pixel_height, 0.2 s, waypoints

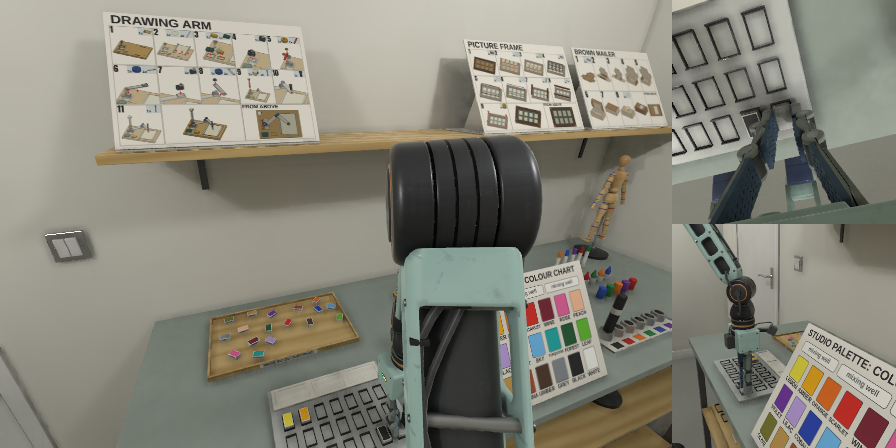R 136 629 415, 1 100 0, 95 -1 33, 18. Base. Camera 666, 0 39 92, 100 0 0

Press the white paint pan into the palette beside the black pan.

R399421038500500500515
